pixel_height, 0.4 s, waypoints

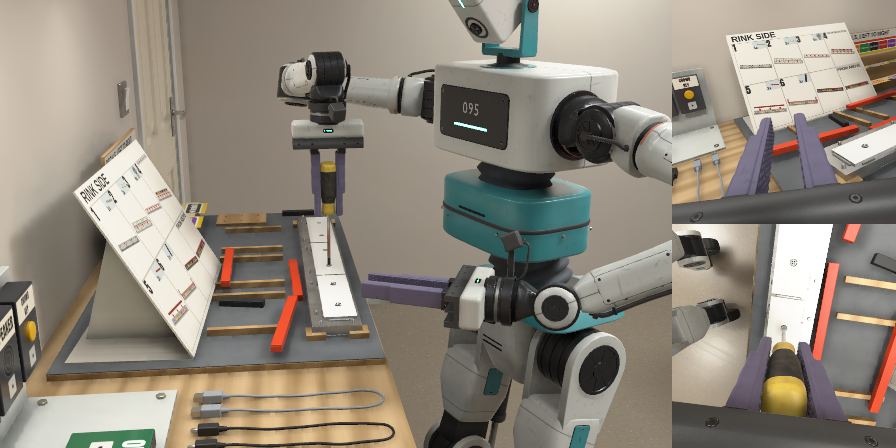R -19 378 1391, 0 100 0, -100 0 -8, 29. L 50 401 1045, -94 0 34, 34 0 94, 24. Base. Camera 531, 0 28 96, 100 1 0

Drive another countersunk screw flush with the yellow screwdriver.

R326209149500582500490 L372285130 B500500500
